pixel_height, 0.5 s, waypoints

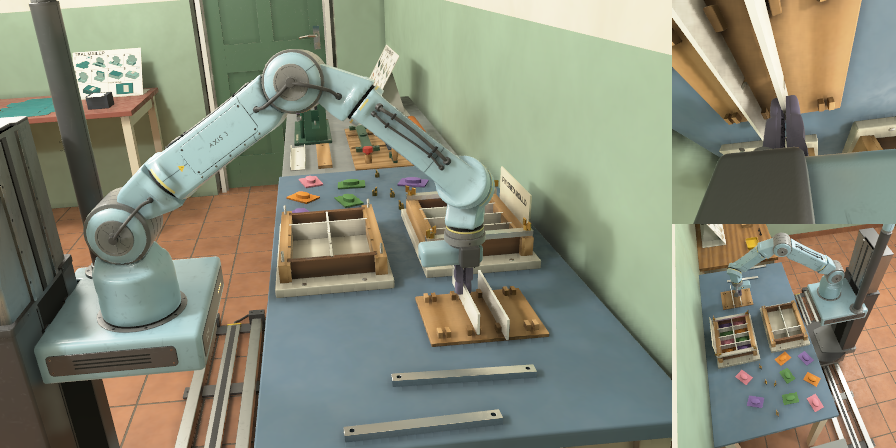R 193 546 970, 0 100 0, -100 0 -5, 3. Base. Camera 603, -3 39 92, 100 7 0

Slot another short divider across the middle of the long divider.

R444252111500481500497 B500500500
